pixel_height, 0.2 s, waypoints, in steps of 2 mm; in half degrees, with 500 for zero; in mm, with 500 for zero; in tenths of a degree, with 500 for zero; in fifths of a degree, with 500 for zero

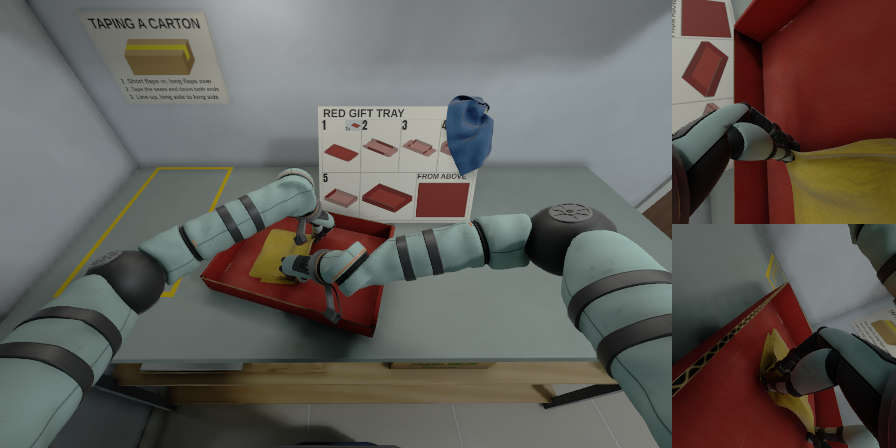R -92 505 311, -14 93 34, -93 -24 28, 0, tips 12 29 106, 18 40 105, 2 42 107. L -55 509 426, -36 93 11, -85 -28 -45, 0, tips 8 -39 104, 20 -43 106, 3 -40 104. Base. Head 0 36. Camera 1311, 0 73 68, 100 0 0

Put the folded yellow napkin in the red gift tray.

R294275403t503526490i498488495m502490495 L314236401500500500505t504513501i499489501m500488501 B500500500 E501501
